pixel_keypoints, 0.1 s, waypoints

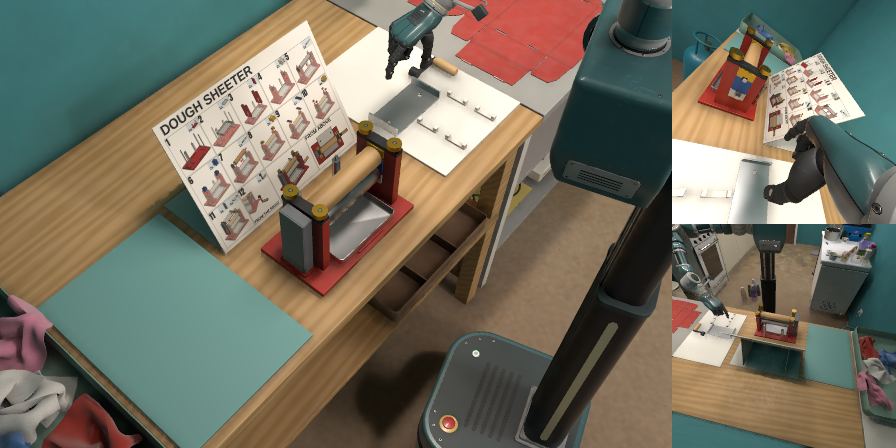R 153 -336 1571, -9 66 74, -86 32 -40, 51, tips 15 2 124, 15 92 125, 7 43 74, -10 40 66, -21 39 59. Base. Camera 1220, 0 -60 -80

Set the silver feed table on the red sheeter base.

R593198542592261540568276534t500499500i500501500m500500500r500500500l500500500 B500500500
